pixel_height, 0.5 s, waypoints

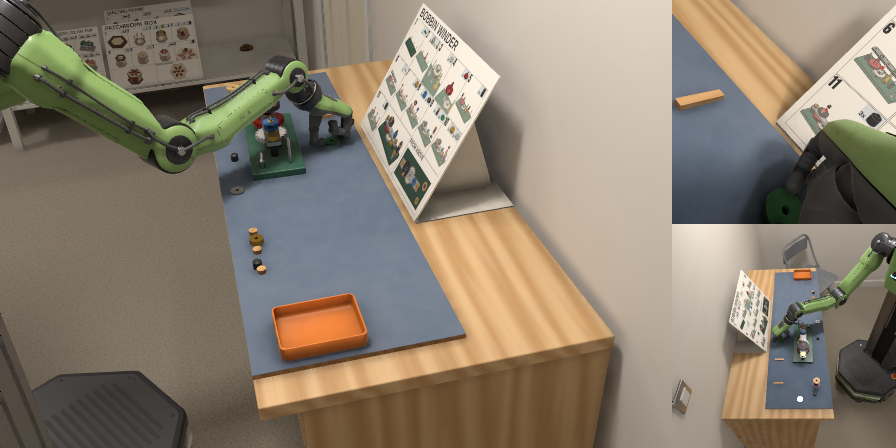R -58 771 1479, -1 100 1, 84 0 54, 17, tips 17 24 107, 17 68 108, 6 44 65, -10 41 58. Base. Camera 780, -4 55 83, 100 6 0

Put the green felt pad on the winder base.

R327129057504515502485t500502499i501496498m500501499r500500500 B500500500
